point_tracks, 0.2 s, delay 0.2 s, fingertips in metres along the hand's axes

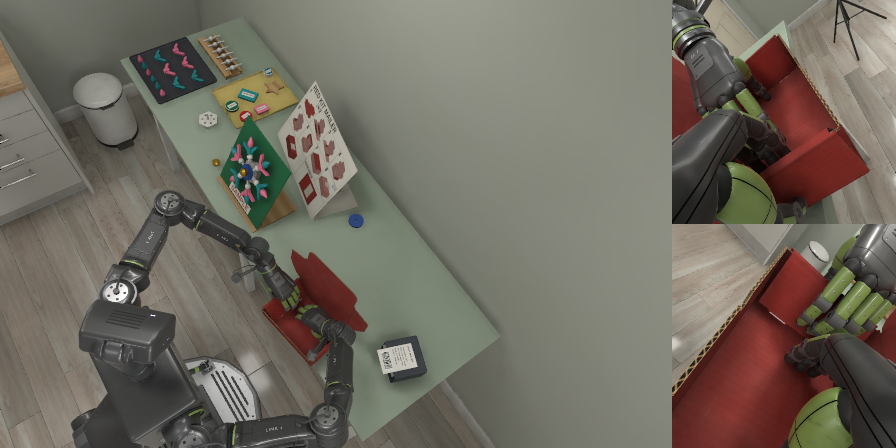R -85 349 1600, -11 44 89, -69 -68 26, 96, tips 17 -8 123, 22 106 124, 4 106 126, -13 107 122, -28 105 102. L -184 259 1616, 1 56 83, -70 -59 40, 38, tips 15 -25 124, 21 -78 125, 4 -78 125, -12 -78 122, -27 -78 109. Base. Camera 2444, 10 -47 -88
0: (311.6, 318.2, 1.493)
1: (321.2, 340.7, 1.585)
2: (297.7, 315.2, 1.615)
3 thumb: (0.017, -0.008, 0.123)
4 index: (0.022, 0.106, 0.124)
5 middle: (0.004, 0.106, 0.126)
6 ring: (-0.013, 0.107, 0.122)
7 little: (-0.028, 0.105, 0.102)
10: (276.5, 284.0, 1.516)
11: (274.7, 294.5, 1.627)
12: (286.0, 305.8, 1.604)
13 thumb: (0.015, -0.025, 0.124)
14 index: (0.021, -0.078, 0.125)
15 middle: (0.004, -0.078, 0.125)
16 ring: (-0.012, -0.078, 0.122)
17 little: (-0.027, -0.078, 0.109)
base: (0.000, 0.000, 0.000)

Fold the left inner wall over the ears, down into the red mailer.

0: (311.0, 318.7, 1.505)
1: (321.4, 342.2, 1.593)
2: (298.1, 317.1, 1.627)
3 thumb: (0.016, -0.008, 0.123)
4 index: (0.021, 0.105, 0.124)
5 middle: (0.001, 0.100, 0.128)
7 little: (-0.028, 0.104, 0.102)
10: (276.7, 284.3, 1.516)
11: (277.1, 296.9, 1.623)
12: (284.3, 304.2, 1.608)
13 thumb: (0.016, -0.043, 0.119)
14 index: (0.021, -0.070, 0.125)
15 middle: (0.004, -0.075, 0.124)
16 ring: (-0.012, -0.074, 0.122)
17 little: (-0.027, -0.076, 0.109)
